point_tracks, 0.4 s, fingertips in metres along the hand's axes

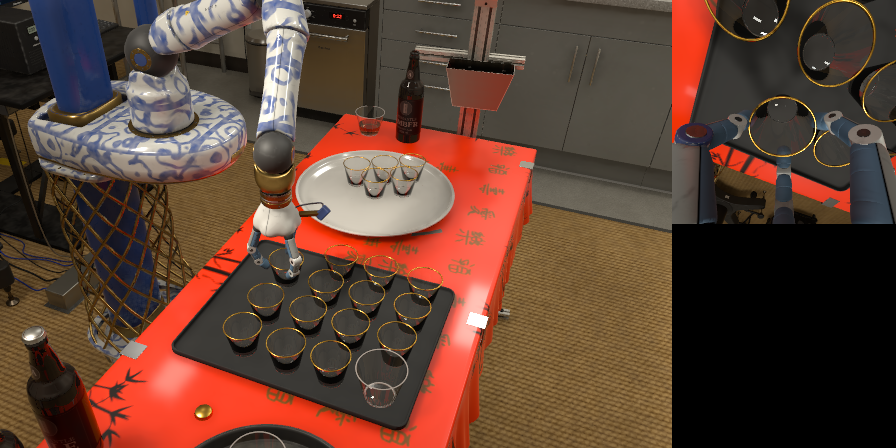R -115 76 1235, -2 81 59, -39 54 -75, 57, tips 0 -44 146, 34 21 146, -22 12 146. Base. Camera 865, 1 -81 -58
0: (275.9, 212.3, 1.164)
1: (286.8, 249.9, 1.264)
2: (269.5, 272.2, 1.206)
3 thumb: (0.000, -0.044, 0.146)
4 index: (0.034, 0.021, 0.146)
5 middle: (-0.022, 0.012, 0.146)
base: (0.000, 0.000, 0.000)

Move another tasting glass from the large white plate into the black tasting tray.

0: (275.7, 224.0, 1.177)
1: (285.1, 262.9, 1.270)
2: (271.4, 280.8, 1.224)
3 thumb: (0.000, -0.036, 0.145)
4 index: (0.024, 0.014, 0.143)
5 middle: (-0.014, 0.009, 0.144)
